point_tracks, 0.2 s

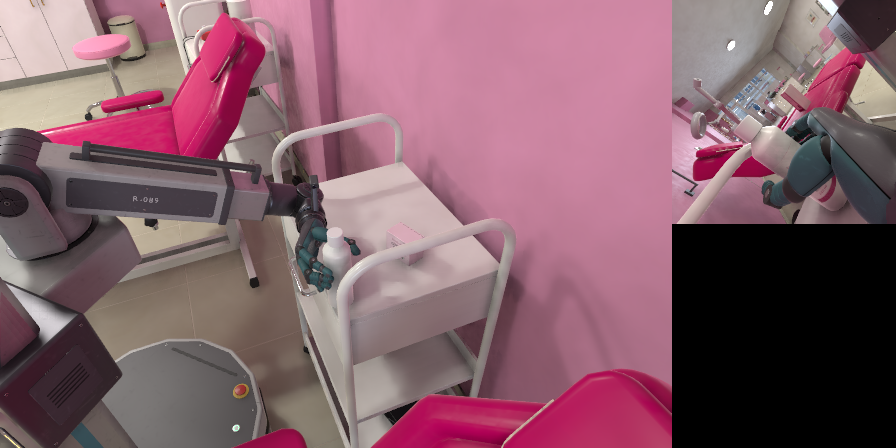R 7 72 838, 75 38 -54, -66 51 -55, 61, tips 15 8 122, 21 85 123, 4 83 123, -12 87 120, -28 92 103. Camera 1453, -7 -77 -63
0: (294.0, 236.2, 0.904)
1: (352.7, 249.6, 0.861)
2: (324.2, 274.0, 0.816)
3: (0.015, 0.008, 0.122)
4: (0.021, 0.085, 0.123)
5: (0.004, 0.083, 0.123)
6: (-0.012, 0.087, 0.120)
7: (-0.028, 0.092, 0.103)

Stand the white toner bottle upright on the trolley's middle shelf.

0: (294.1, 236.2, 0.904)
1: (351.7, 250.5, 0.859)
2: (325.4, 273.0, 0.818)
3: (0.015, 0.011, 0.122)
4: (0.021, 0.080, 0.123)
5: (0.004, 0.078, 0.123)
6: (-0.012, 0.083, 0.120)
7: (-0.027, 0.088, 0.104)
